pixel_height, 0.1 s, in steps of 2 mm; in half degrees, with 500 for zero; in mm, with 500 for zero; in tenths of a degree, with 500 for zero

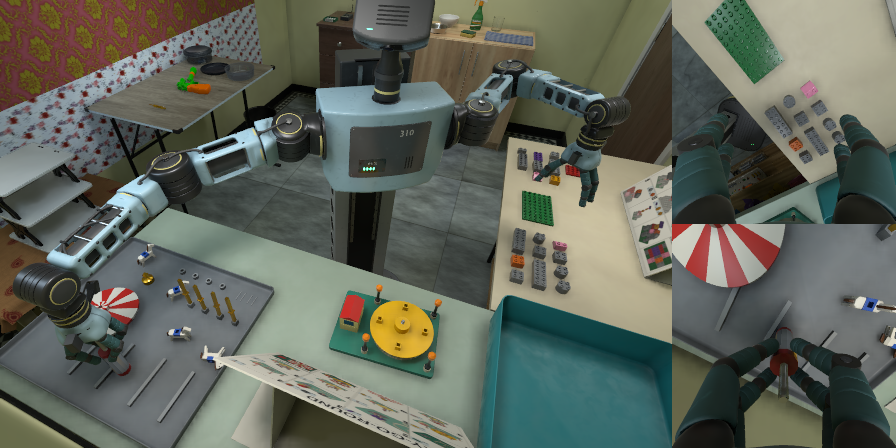R -473 699 353, -1 100 0, 98 0 19, 10, tips 18 -13 131, 19 14 131, -19 14 131, -19 -16 131. L 639 597 784, -1 100 0, 54 0 -84, 112, tips 19 66 131, 19 -66 131, -19 -66 131, -19 66 131. Base. Camera 1575, 0 69 73, 100 -1 0

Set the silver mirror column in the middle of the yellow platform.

R105349438500500500491t500505500i500495500m500495500r500503501 L563186489t500500500r500500500 B500500500
